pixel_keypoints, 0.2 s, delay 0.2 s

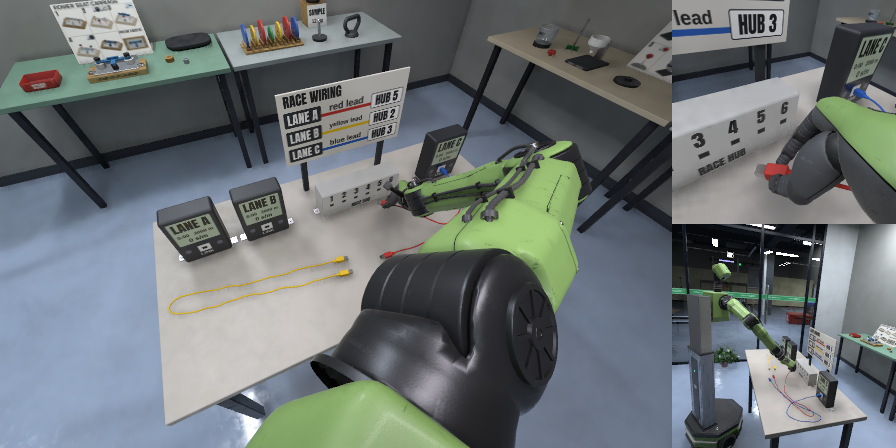R 164 -68 904, -40 37 83, 46 -70 54, 3, tips 16 34 124, 17 58 125, 7 45 63, -10 43 56. Base. Head -54 52. Camera 754, 0 -62 -78

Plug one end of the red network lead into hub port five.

R575440489551459503553456496t502512497i501489496m500500500r500499500 B500500500
